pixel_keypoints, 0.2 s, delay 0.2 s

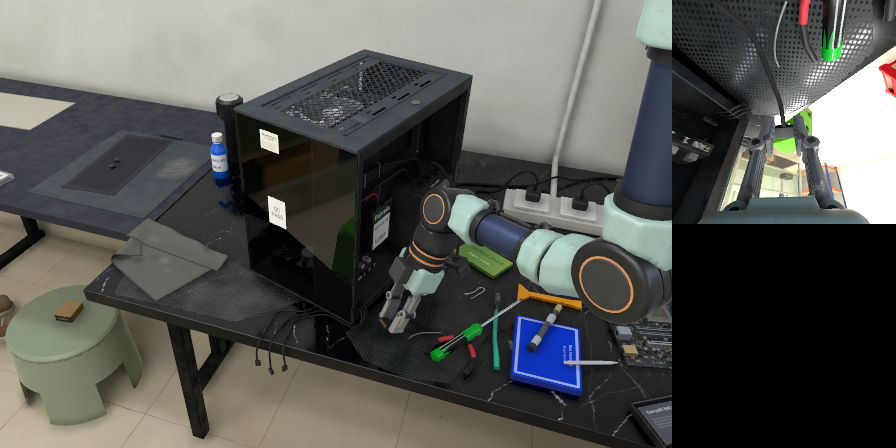R 103 168 990, -34 82 47, 39 57 -72, 23. Base. Camera 789, 1 -82 -58

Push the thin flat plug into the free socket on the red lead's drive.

R593548506560621494563635503 B500500500
